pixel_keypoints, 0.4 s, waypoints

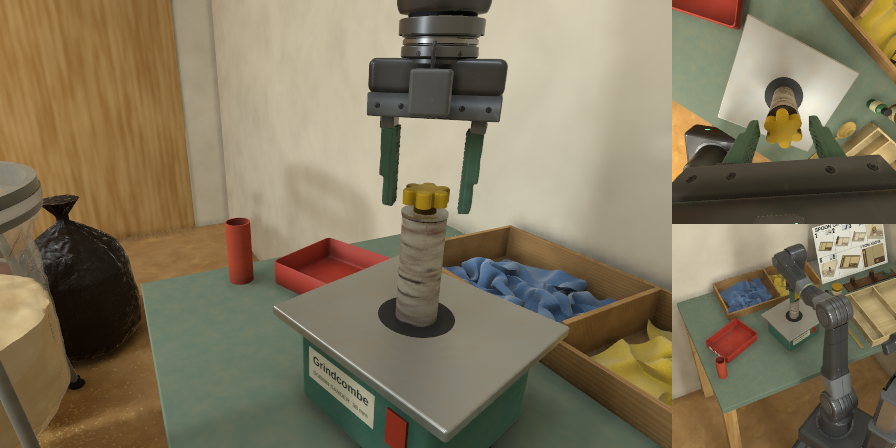R 86 -27 413, -1 94 35, 94 13 -31, 60. Camera 377, 1 -94 -35

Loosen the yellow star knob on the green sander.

R600254500577454479600457521
